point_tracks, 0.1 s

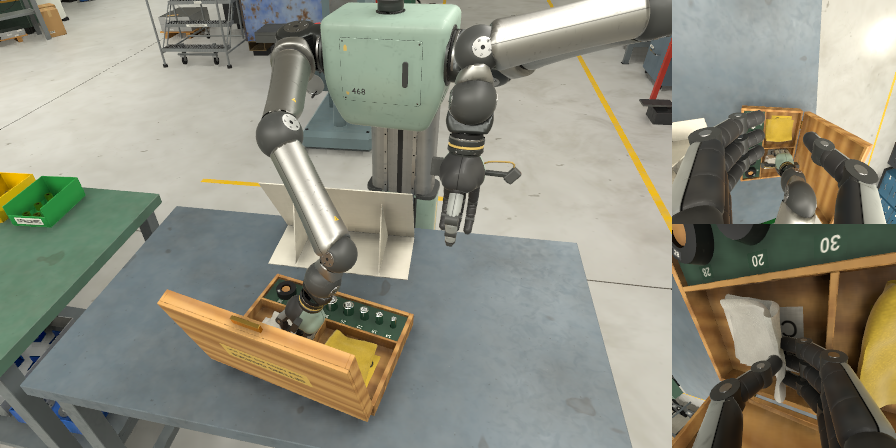R -105 271 1091, -34 67 66, 84 53 -11, 1, tips 0 -11 144, 23 4 146, 0 8 147, -23 2 146. L 217 11 840, -3 91 41, -37 37 -85, 44, tips 0 31 145, 23 -30 146, 0 -30 146, -23 -30 147. Base. Camera 919, -7 -79 -61
0: (305.9, 308.5, 1.012)
1: (287.6, 333.6, 1.092)
2: (294.8, 338.4, 1.090)
3: (0.000, -0.011, 0.144)
4: (0.023, 0.004, 0.146)
5: (0.000, 0.008, 0.147)
6: (-0.023, 0.002, 0.146)
10: (461.6, 166.3, 0.791)
11: (449.7, 235.6, 0.813)
12: (455.0, 222.4, 0.867)
13: (0.000, 0.031, 0.145)
14: (0.023, -0.030, 0.146)
15: (0.000, -0.030, 0.146)
16: (-0.023, -0.030, 0.147)
base: (0.000, 0.000, 0.000)

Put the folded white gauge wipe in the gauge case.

0: (307.5, 307.2, 1.007)
1: (287.9, 331.7, 1.088)
2: (297.3, 338.0, 1.085)
3: (0.000, -0.013, 0.145)
4: (0.023, 0.011, 0.147)
5: (0.000, 0.011, 0.147)
6: (-0.023, 0.011, 0.147)
10: (461.6, 166.3, 0.791)
11: (449.6, 235.7, 0.813)
12: (455.0, 222.4, 0.868)
